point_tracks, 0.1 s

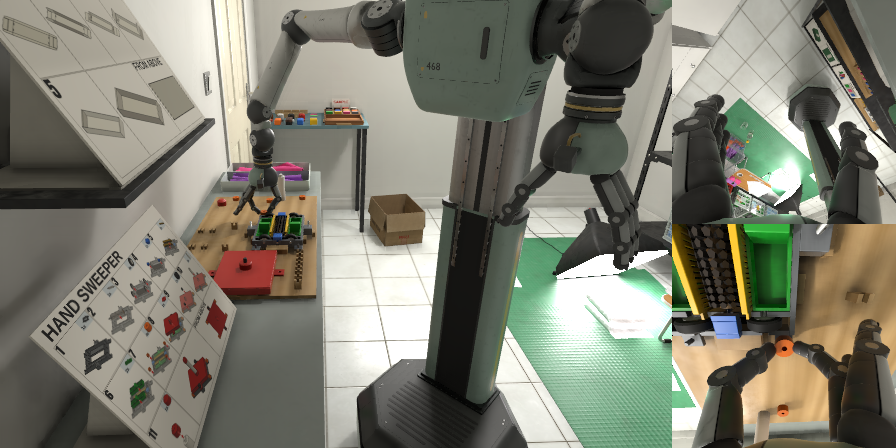R -235 -48 1432, -4 91 41, -99 1 -13, 18, tips 0 -18 145, 23 88 141, 0 17 146, -23 78 145. L 295 10 570, 0 91 41, -72 -29 63, 126, tips 0 76 145, 23 -74 147, 0 -74 147, -23 -74 147. Base. Camera 1400, 0 -91 -41
0: (262.2, 173.1, 1.383)
1: (268.9, 208.3, 1.434)
2: (257.2, 208.4, 1.429)
3: (0.000, -0.018, 0.145)
4: (0.023, 0.088, 0.141)
5: (0.000, 0.017, 0.146)
6: (-0.023, 0.078, 0.145)
10: (583.6, 139.3, 0.521)
11: (507.3, 215.3, 0.616)
12: (625.9, 249.0, 0.524)
13: (0.000, 0.076, 0.145)
14: (0.023, -0.074, 0.147)
15: (0.000, -0.074, 0.147)
16: (-0.023, -0.074, 0.147)
base: (0.000, 0.000, 0.000)

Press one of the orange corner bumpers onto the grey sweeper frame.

0: (262.2, 173.0, 1.384)
1: (266.5, 208.3, 1.434)
2: (259.3, 208.3, 1.430)
3: (0.000, -0.011, 0.142)
4: (0.023, 0.089, 0.141)
5: (0.000, 0.007, 0.142)
6: (-0.023, 0.079, 0.145)
10: (583.7, 139.4, 0.521)
11: (507.3, 215.4, 0.616)
12: (625.9, 249.2, 0.524)
